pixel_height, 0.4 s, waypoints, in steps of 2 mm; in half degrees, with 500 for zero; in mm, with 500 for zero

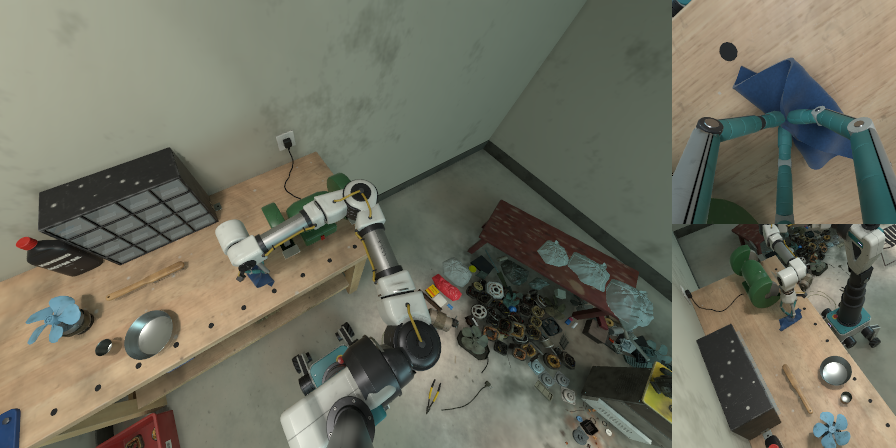R -286 883 289, -1 100 0, -83 0 56, 4, tips 0 -5 201, 8 6 200, -7 5 200. Camera 1786, 0 87 49, 100 0 0

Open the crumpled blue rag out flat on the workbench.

R256263483500500500517t500520491i477486489m522485489
